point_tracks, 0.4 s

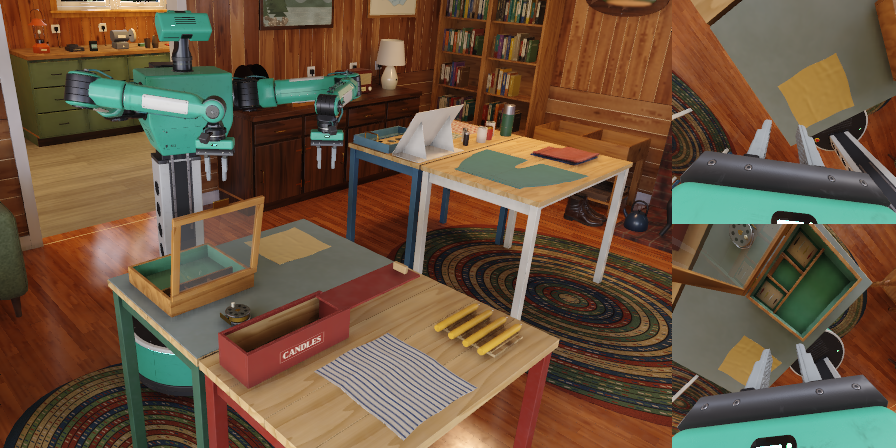R -369 -147 1792, -4 92 39, -100 -2 -5, 36. L -34 -207 2030, -3 93 38, -100 -2 -5, 36. Base. Camera 1696, 4 -92 -39
0: (214.1, 137.4, 1.745)
1: (224.9, 175.6, 1.793)
2: (206.5, 175.2, 1.790)
10: (326.1, 130.0, 1.984)
11: (317.1, 163.6, 2.028)
12: (333.2, 164.0, 2.031)
base: (0.000, 0.000, 0.000)

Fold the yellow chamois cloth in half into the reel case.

0: (232.3, 157.4, 1.826)
1: (241.6, 194.3, 1.867)
2: (225.6, 192.1, 1.880)
10: (320.8, 147.5, 2.029)
11: (312.2, 179.4, 2.079)
12: (327.3, 181.2, 2.066)
